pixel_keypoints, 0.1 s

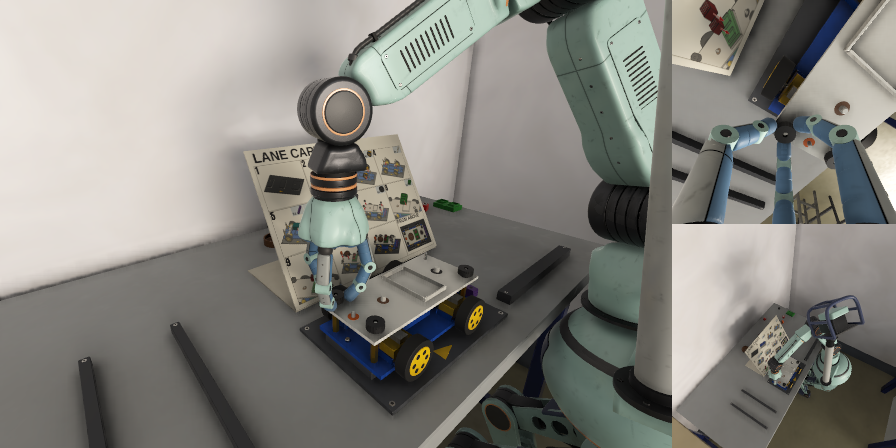R -2 101 479, 1 93 37, 69 26 -67, 23, tips 0 -18 146, 18 10 147, -16 9 147. Base. Camera 360, 0 -93 -37

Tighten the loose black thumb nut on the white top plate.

R497487500491594497506610504t500504498i491495496m508496495 B500500500
